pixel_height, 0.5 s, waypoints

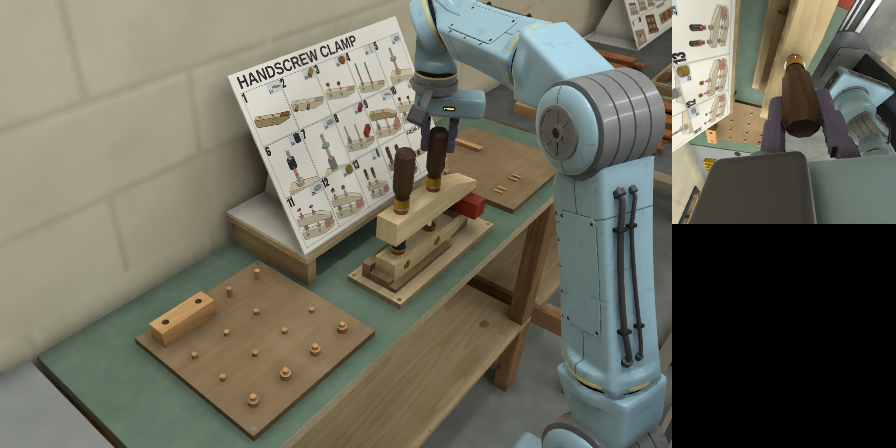R 150 446 873, 0 100 0, 99 0 -16, 29. Base. Camera 665, 0 57 82, 100 0 0

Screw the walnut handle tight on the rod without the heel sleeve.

R432138220499621500471 B500500500
